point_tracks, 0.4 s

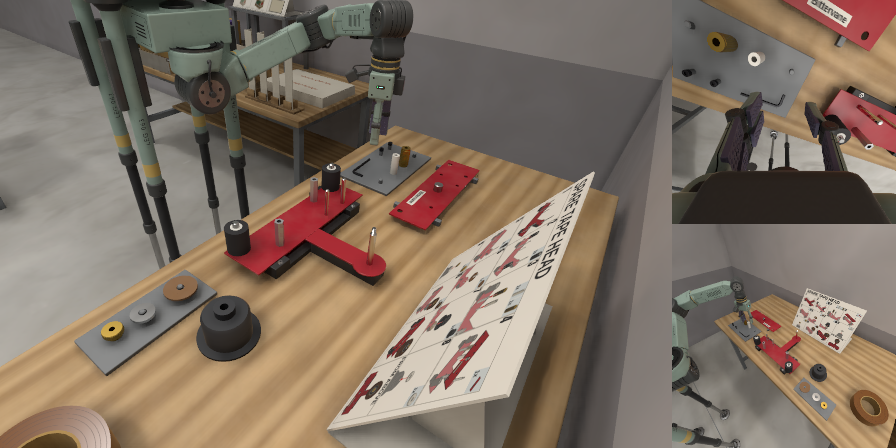R 99 -222 928, -5 79 61, -23 58 -78, 54. Base. Camera 522, 5 -79 -61
0: (382.1, 81.0, 0.856)
1: (377.9, 125.6, 0.957)
2: (373.5, 137.7, 0.899)
base: (0.000, 0.000, 0.000)

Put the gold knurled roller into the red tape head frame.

0: (407.5, 75.6, 0.901)
1: (401.1, 118.6, 1.003)
2: (398.3, 129.8, 0.945)
